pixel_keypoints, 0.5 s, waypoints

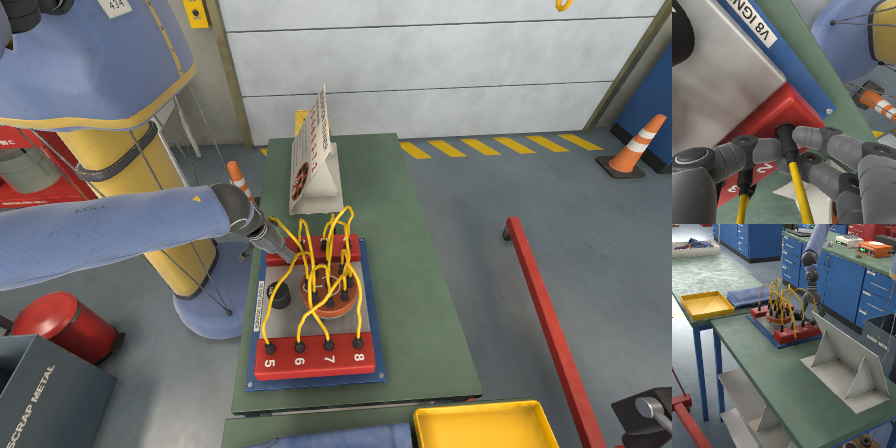R -163 68 919, 14 31 94, -74 -59 31, 1, tips 0 -14 157, 15 18 161, -15 2 159. Base. Camera 808, -1 -66 -75

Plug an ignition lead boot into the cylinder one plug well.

R429515500447538499440528502t500497500i500503500m500503500 B500500500
